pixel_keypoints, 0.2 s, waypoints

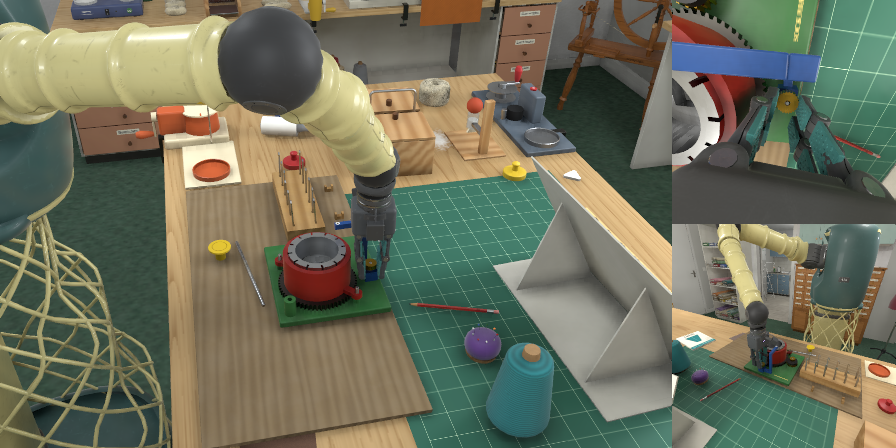R 69 79 1340, 0 81 58, 100 -2 4, 24. Base. Camera 919, 0 -81 -58

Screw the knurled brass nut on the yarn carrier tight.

R536483500519559500548557501 B500500500
